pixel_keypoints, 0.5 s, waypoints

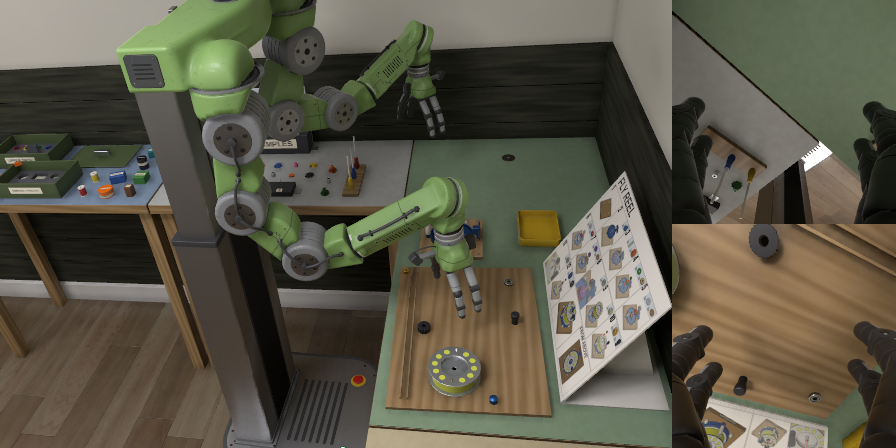R 264 143 1396, 21 77 60, -26 -55 80, 117, tips 18 -67 147, 18 66 146, -18 67 146, -18 -66 146. L 245 -293 1846, 12 81 58, 53 44 -72, 126, tips 18 74 147, 18 -74 147, -18 -74 147, -18 74 147. Base. Camera 1041, -12 -81 -58

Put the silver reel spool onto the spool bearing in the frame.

R616632405631735405603662412t500501500i500500500m500500500r500500500 L581290500599360500568336500 B500500500
